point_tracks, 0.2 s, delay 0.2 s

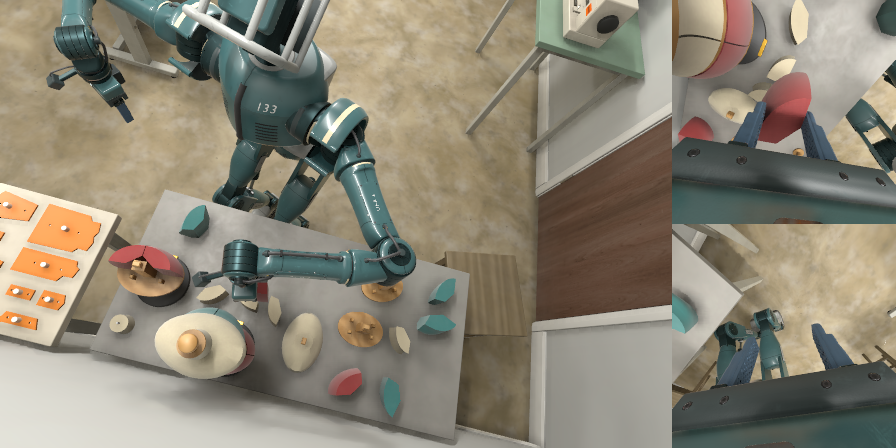R -568 -305 927, -15 34 93, -69 -71 15, 68. L -202 136 829, -15 34 93, -3 -94 34, 46. Base. Camera 1835, 15 -34 -93
0: (96.2, 72.9, 0.815)
1: (128.2, 117.8, 0.920)
2: (108.1, 95.7, 0.933)
10: (244.0, 270.2, 0.717)
11: (249.4, 267.4, 0.840)
12: (248.0, 295.3, 0.817)
base: (0.000, 0.000, 0.000)

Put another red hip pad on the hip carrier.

0: (96.1, 73.1, 0.815)
1: (128.2, 118.0, 0.920)
2: (108.0, 95.8, 0.933)
10: (244.1, 270.4, 0.717)
11: (249.3, 269.8, 0.838)
12: (248.1, 293.2, 0.819)
base: (0.001, -0.046, -0.112)
